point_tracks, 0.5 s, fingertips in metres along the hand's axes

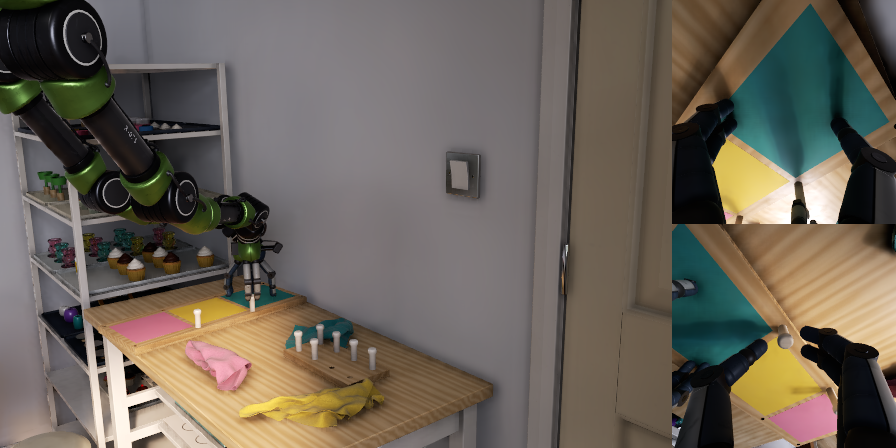R -219 175 1723, 2 98 21, 21 20 -96, 36, tips 0 -27 146, 12 26 146, -12 26 147. L -237 186 1856, 2 98 22, 99 1 -13, 107, tips 0 62 146, 12 -62 147, -12 -61 147. Base. Camera 1383, -3 -98 -21
0: (248.2, 245.4, 1.698)
1: (249.6, 287.2, 1.749)
2: (251.5, 293.6, 1.696)
3 thumb: (0.000, -0.027, 0.146)
4 index: (0.012, 0.026, 0.146)
5 middle: (-0.012, 0.026, 0.147)
10: (247.9, 247.9, 1.830)
11: (272.2, 290.0, 1.847)
12: (228.0, 289.0, 1.864)
13 thumb: (0.000, 0.062, 0.146)
14 index: (0.012, -0.062, 0.147)
15 middle: (-0.012, -0.061, 0.147)
base: (0.000, 0.000, 0.000)

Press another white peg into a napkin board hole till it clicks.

0: (248.8, 247.4, 1.701)
1: (250.3, 289.4, 1.750)
2: (252.0, 295.3, 1.701)
3 thumb: (0.000, -0.023, 0.146)
4 index: (0.012, 0.022, 0.146)
5 middle: (-0.012, 0.022, 0.147)
10: (246.9, 249.9, 1.830)
11: (271.7, 291.8, 1.847)
12: (227.2, 291.1, 1.865)
13 thumb: (0.000, 0.063, 0.146)
14 index: (0.012, -0.062, 0.146)
